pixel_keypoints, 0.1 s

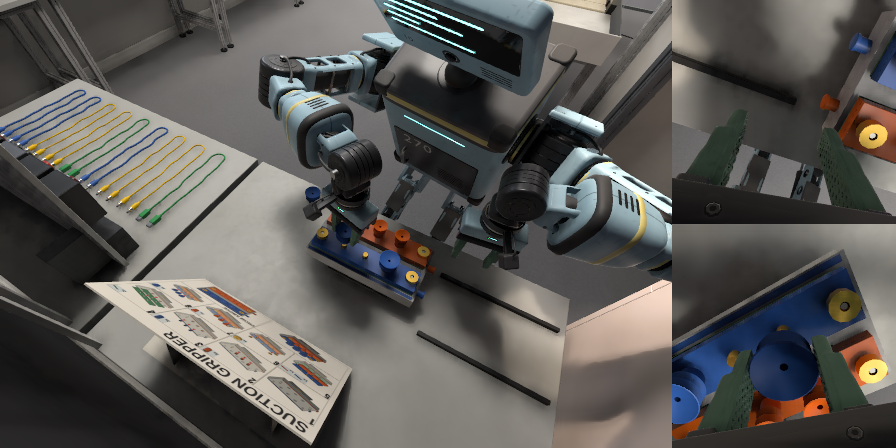R 21 20 693, -5 58 82, -71 -60 38, 44. L 289 70 661, -3 58 82, -93 -31 18, 56. Base. Camera 729, 3 -58 -82

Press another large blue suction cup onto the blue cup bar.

R513466516517527516499505511 L659499500616539500651556500 B500500500
